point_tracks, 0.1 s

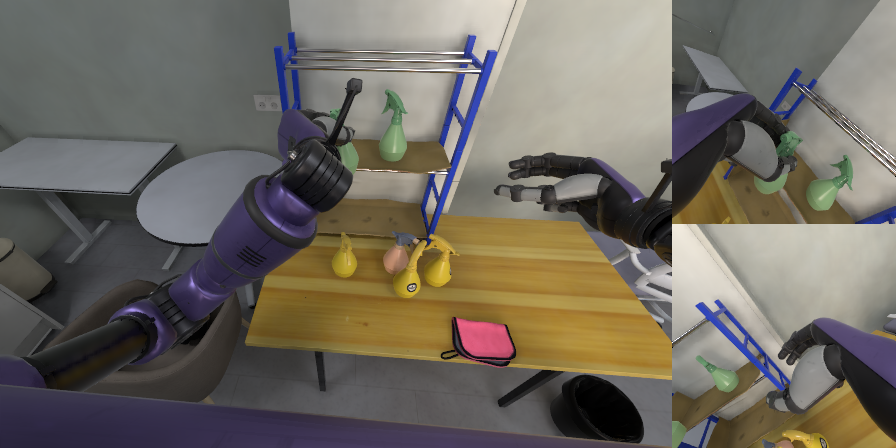R 445 -112 703, -71 -14 69, 64 -54 55, 85, tips 26 26 218, 41 138 220, 11 138 219, -17 70 115, -38 69 104. L 4 -242 717, 51 -30 81, 84 39 -39, 24, tips 26 -54 217, 41 -101 219, 11 -105 218, -18 -74 98, -39 -73 89. Camera 1596, 0 -71 -70
0: (574.4, 180.3, 0.621)
1: (505.9, 188.4, 0.675)
2: (518.3, 169.5, 0.732)
3: (0.026, 0.026, 0.218)
4: (0.041, 0.138, 0.220)
5: (0.011, 0.138, 0.219)
6: (-0.017, 0.070, 0.115)
7: (-0.038, 0.069, 0.104)
10: (308.7, 129.8, 0.620)
11: (343.6, 130.6, 0.708)
12: (329.3, 126.2, 0.725)
13: (0.026, -0.054, 0.217)
14: (0.041, -0.101, 0.219)
15: (0.011, -0.105, 0.218)
16: (-0.018, -0.074, 0.098)
17: (-0.039, -0.073, 0.089)

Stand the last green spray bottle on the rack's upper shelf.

0: (574.5, 180.3, 0.621)
1: (506.0, 188.4, 0.675)
2: (518.3, 169.5, 0.733)
6: (-0.017, 0.070, 0.116)
7: (-0.037, 0.069, 0.104)
10: (312.1, 126.5, 0.632)
11: (343.3, 127.6, 0.724)
12: (333.9, 124.6, 0.735)
13: (0.028, -0.073, 0.211)
14: (0.039, -0.091, 0.215)
15: (0.010, -0.098, 0.215)
16: (-0.018, -0.075, 0.097)
17: (-0.038, -0.072, 0.089)
